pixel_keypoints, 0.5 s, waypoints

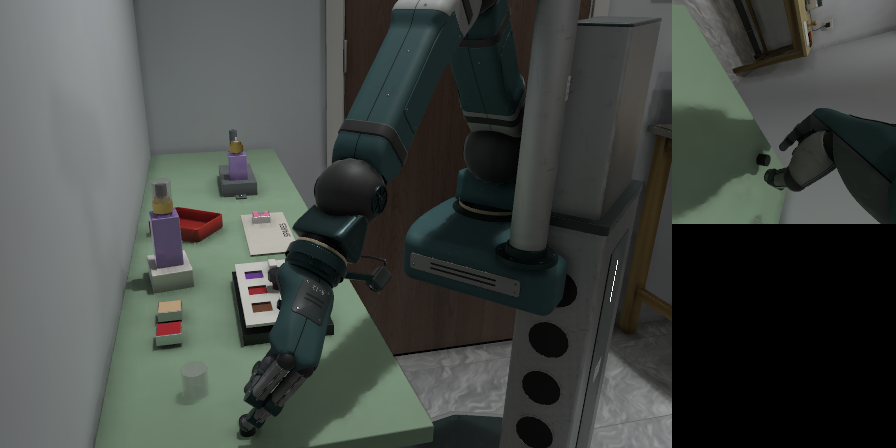R -83 177 592, -57 78 26, 6 36 -93, 21, tips 15 22 125, 15 71 125, 6 44 74. Camera 1218, 0 -93 -36

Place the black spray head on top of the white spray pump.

R483658515418769511415805519t500501500i500499500m500500500
